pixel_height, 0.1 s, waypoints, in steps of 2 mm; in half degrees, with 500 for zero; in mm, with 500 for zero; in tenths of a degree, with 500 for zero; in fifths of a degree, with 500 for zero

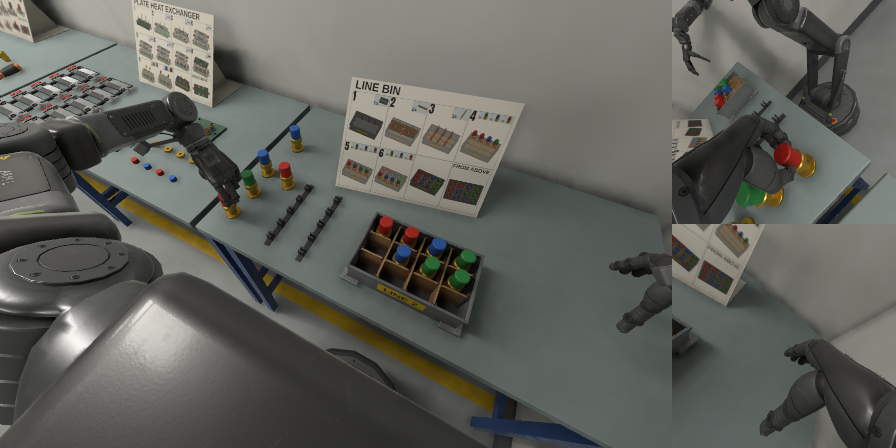R 496 450 157, 0 100 0, 46 0 89, 96, tips 15 -12 123, 21 106 124, 4 106 125, -13 107 122, -28 104 102. L -295 552 461, 0 100 0, -73 0 68, 23, tips 15 -29 123, 24 -69 125, 5 -66 123, -10 -40 61, -21 -40 56. Base. Head 28 56. Camera 1477, 0 83 56, 100 0 0

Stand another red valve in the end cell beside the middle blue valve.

R622294513500499500500 L225195463499500500486t503474490i498517495m500511496r500500498l500500498 B500500500 E499499
